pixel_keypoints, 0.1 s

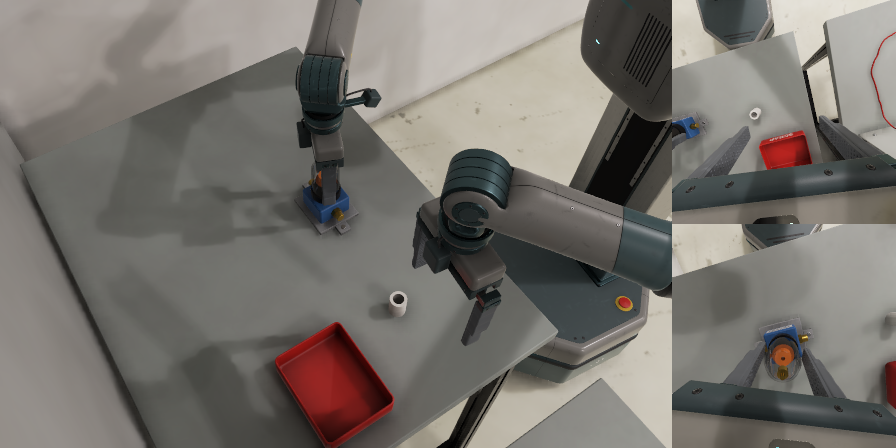R -20 -79 1213, 1 56 83, 17 81 -55, 68. L 158 106 932, 0 56 83, 44 74 -51, 128. Camera 1041, 0 -57 -82

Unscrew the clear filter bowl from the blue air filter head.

R487373500493418494484456506 L620542500635670500582549500
